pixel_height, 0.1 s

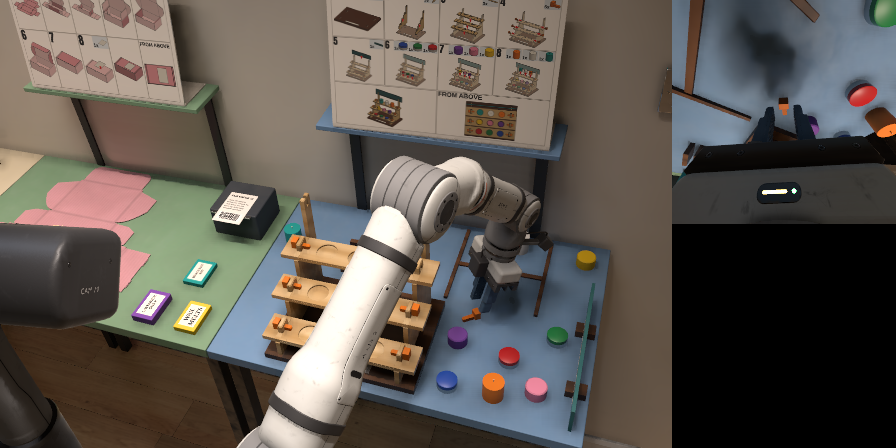R 172 1043 933, -25 97 -7, 29 0 -96, 27. Base. Camera 1090, -7 66 75, 99 11 0

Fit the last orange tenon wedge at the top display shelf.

R480306027 B500500500
